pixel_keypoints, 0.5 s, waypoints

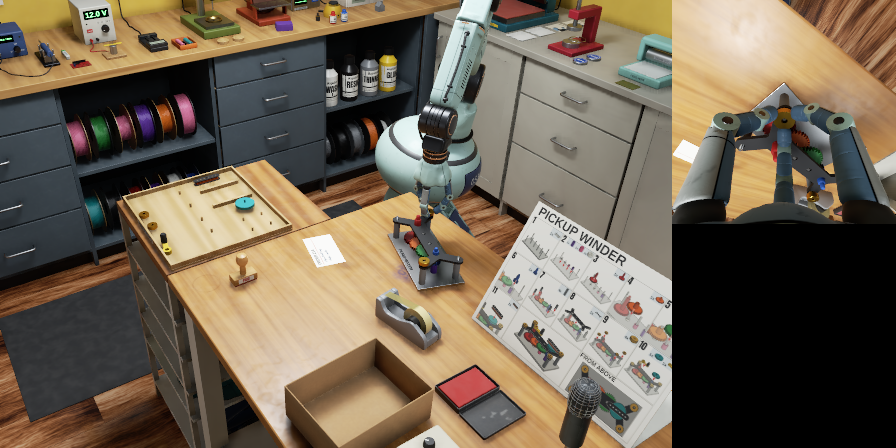R 241 -38 1734, -1 82 57, 55 48 -68, 20, tips 0 -17 146, 16 9 146, -16 10 146. Base. Camera 1824, 1 -83 -56

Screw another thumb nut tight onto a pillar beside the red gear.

R596417500591472498591481502t500509495i486498494m511488493
